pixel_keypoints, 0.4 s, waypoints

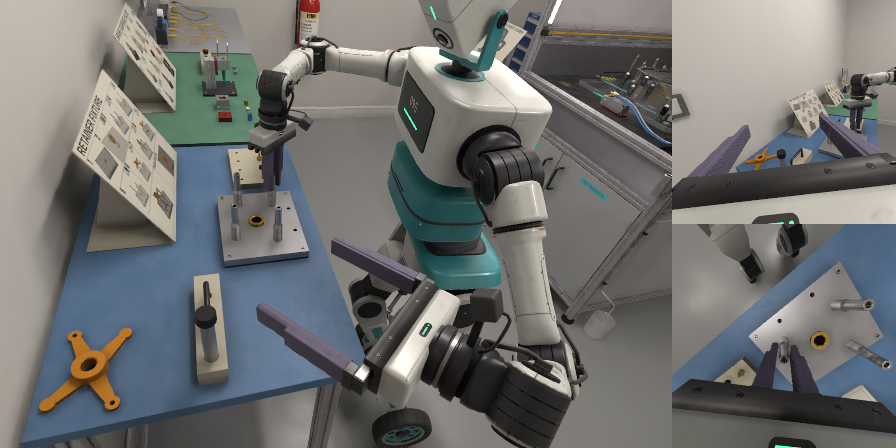R -167 -107 1053, -12 76 64, -50 51 -70, 22. L -34 66 486, -81 -39 43, 58 -49 65, 128. Base. Camera 709, 11 -76 -64

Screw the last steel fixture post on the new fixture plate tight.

R436376500434430500438444500 L558655501505532500429639500 B500500500
